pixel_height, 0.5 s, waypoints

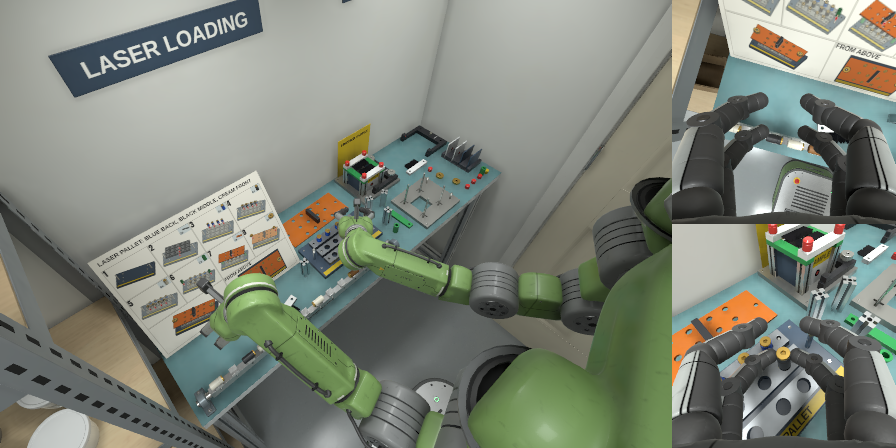R 56 806 675, 1 52 85, 100 -1 0, 30, tips 19 -23 146, 18 23 147, -18 13 148, -18 -15 148. L -227 707 306, -41 87 28, 55 0 83, 30, tips 18 23 147, 18 -23 147, -18 -23 147, -18 23 147. Base. Camera 874, 0 78 62, 100 0 0

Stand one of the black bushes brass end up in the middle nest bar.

R353216062502499501499t500500500i500500500m500494498r500506498 L227319166500500500501t500501500i500500500m500500500r500500500 B500500500
